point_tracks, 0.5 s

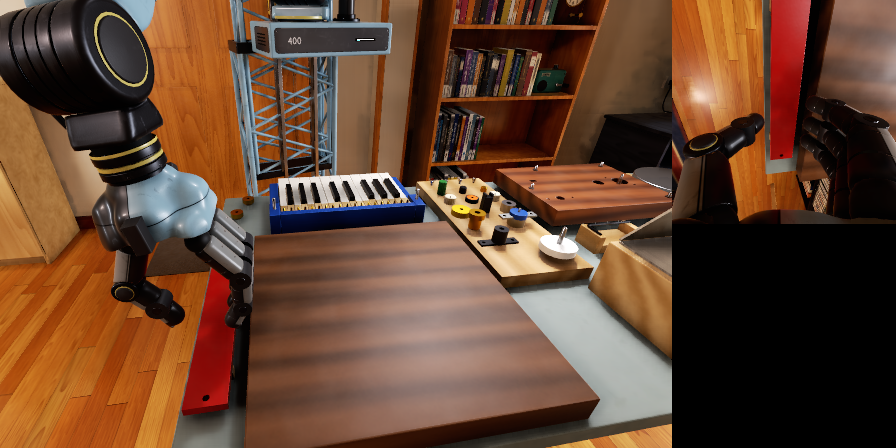R -163 96 437, 17 83 53, 97 -23 6, 53, tips 0 -39 176, 30 37 178, 0 37 178, -30 36 178. Camera 337, 1 -86 -51
0: (160.8, 219.2, 0.374)
1: (172.7, 308.5, 0.435)
2: (231.7, 293.9, 0.439)
3: (0.000, -0.039, 0.176)
4: (0.030, 0.037, 0.178)
5: (0.000, 0.037, 0.178)
6: (-0.030, 0.036, 0.178)

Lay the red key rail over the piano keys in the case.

0: (172.1, 229.6, 0.410)
1: (181.5, 310.7, 0.471)
2: (236.1, 297.1, 0.475)
4: (0.030, 0.037, 0.177)
5: (0.000, 0.038, 0.178)
6: (-0.030, 0.037, 0.177)
